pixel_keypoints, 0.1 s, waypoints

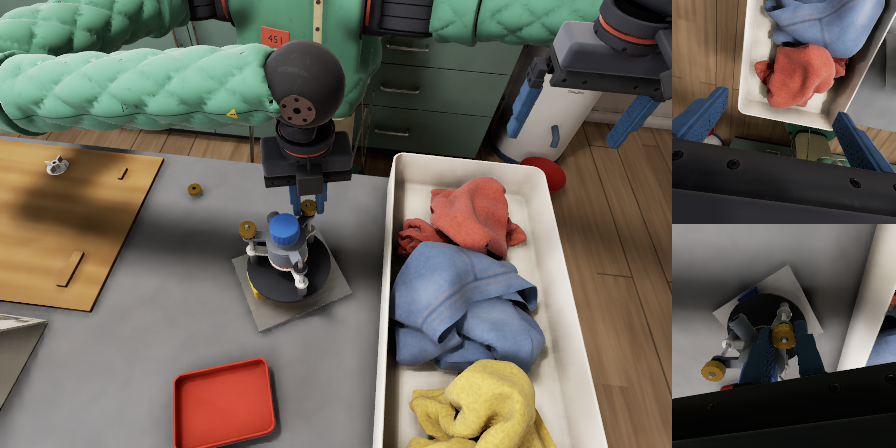R -40 -28 613, -3 57 82, 99 -10 11, 22. L 276 -112 502, -3 57 82, -99 -11 4, 110. Base. Camera 1470, 3 -57 -82

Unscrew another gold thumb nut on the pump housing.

R468383498464475497478468498 L787220500673352500782368500 B500500500
